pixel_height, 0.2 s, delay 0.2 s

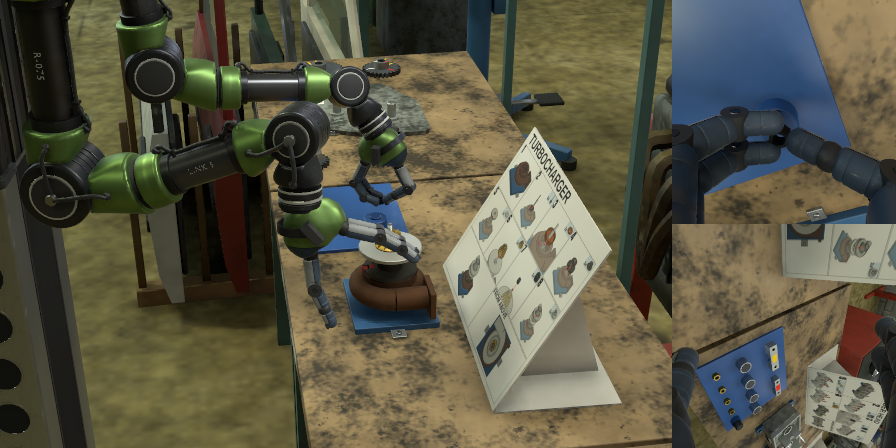R 28 806 1310, 64 76 -11, 76 -63 13, 126, tips 0 -75 146, 12 74 147, -12 74 147. L 66 971 1867, -2 100 1, 92 2 -39, 2, tips 0 10 128, 12 -9 131, -12 -9 131. Base. Camera 1028, -1 48 88, 100 2 0

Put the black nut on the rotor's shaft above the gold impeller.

R368284221i500500500m500500500 L384204107502518505498t500496498i500503498m500503499 B500500500
